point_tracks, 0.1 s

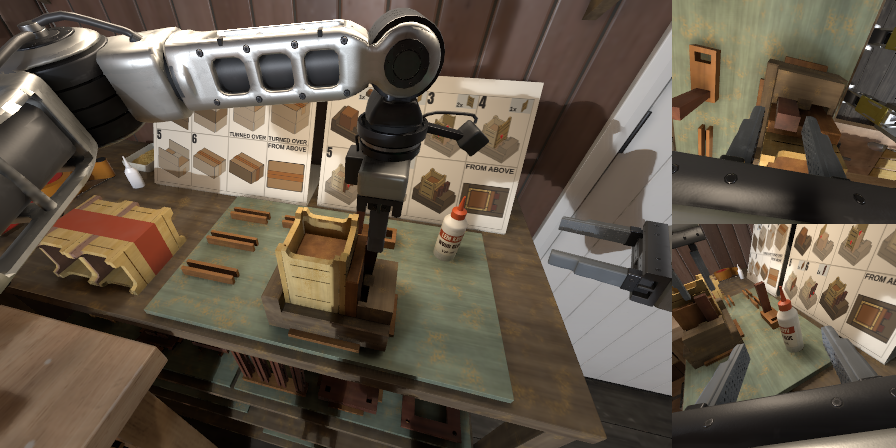R 321 24 403, -76 -26 59, 62 -52 58, 75. L 57 8 388, 0 74 67, -24 65 -72, 40. Base. Head 14 42. Camera 432, 0 -74 -67
0: (693.2, 270.3, 0.332)
1: (558.7, 260.3, 0.375)
2: (569.7, 222.2, 0.430)
10: (388.1, 147.5, 0.308)
11: (374.3, 244.8, 0.367)
12: (380.2, 215.2, 0.410)
base: (0.000, 0.000, 0.000)
head: (0.244, 0.732)

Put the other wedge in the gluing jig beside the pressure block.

0: (692.9, 270.5, 0.332)
1: (558.6, 260.4, 0.376)
2: (569.6, 222.4, 0.431)
10: (389.3, 123.9, 0.312)
11: (375.4, 223.8, 0.371)
12: (381.1, 196.7, 0.414)
